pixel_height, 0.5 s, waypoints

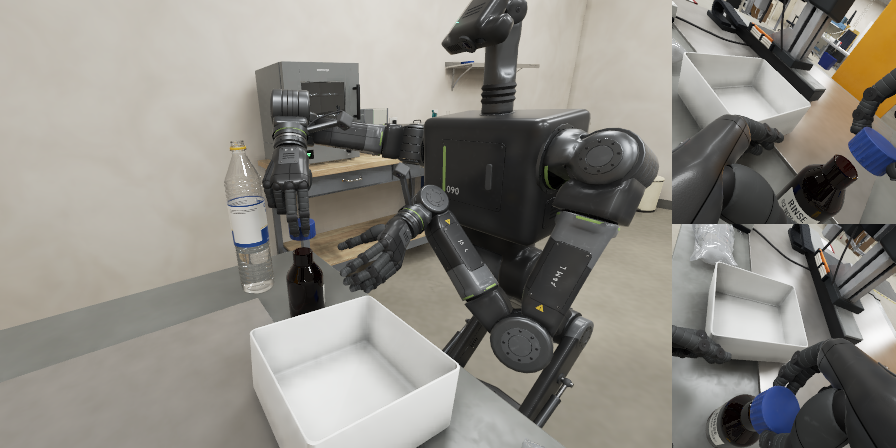R -70 197 538, 0 100 0, 0 0 -100, 39, tips 15 15 124, 24 70 125, 7 70 125, -11 43 56, -22 42 51. L 5 272 544, -92 38 -4, -5 -1 100, 96, tips 15 12 123, 21 -106 124, 4 -106 125, -13 -107 122, -28 -104 102. Camera 384, -2 35 94, 100 5 0

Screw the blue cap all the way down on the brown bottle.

R302224188500500500485t501519497i499492498m500490497r500500500l501500500 L344258112500500500500t500500500i500500500m500500500
